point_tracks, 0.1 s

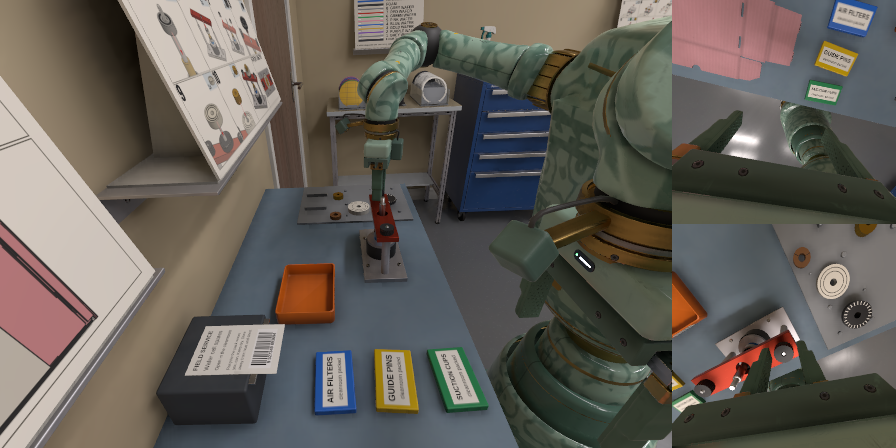R 93 -74 701, 4 85 53, 26 -52 81, 36. L 194 114 268, 5 85 53, -1 -53 85, 110. Base. Camera 434, -4 -85 -53
0: (379.6, 135.1, 0.638)
1: (375.6, 195.2, 0.678)
2: (379.5, 184.1, 0.724)
10: (628.8, 241.4, 0.205)
11: (526.1, 301.5, 0.324)
12: (627.0, 444.9, 0.213)
base: (0.000, 0.000, 0.000)

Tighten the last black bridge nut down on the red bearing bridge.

0: (379.5, 135.0, 0.637)
1: (379.8, 193.4, 0.684)
2: (375.5, 185.6, 0.718)
10: (629.1, 241.6, 0.205)
11: (526.1, 301.6, 0.323)
12: (627.2, 445.2, 0.213)
